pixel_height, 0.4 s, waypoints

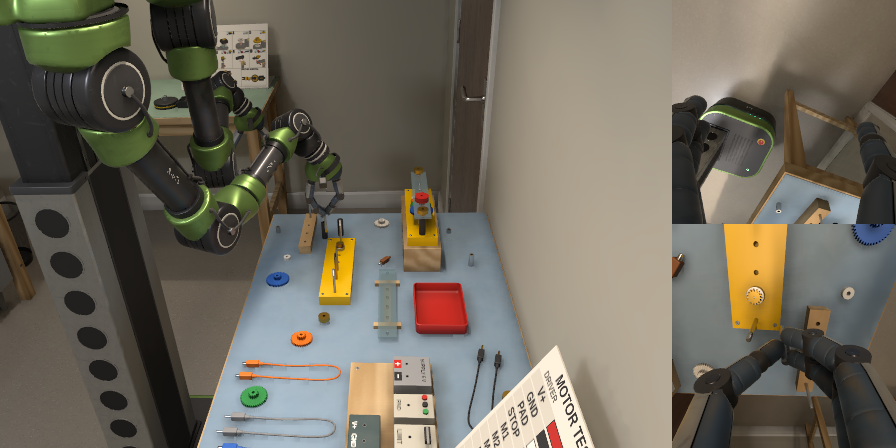R -67 724 1288, -4 100 2, -99 -4 -10, 0, tips 0 -8 145, 12 6 146, -12 8 147. L -296 737 1673, -1 100 -1, 96 1 26, 126, tips 0 75 145, 12 -74 147, -12 -74 147. Base. Camera 851, -3 51 86, 100 5 0

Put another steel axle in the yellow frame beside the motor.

R333218125500516501500t500502499i500499500m500496499 L252154115500500500500 B500500500
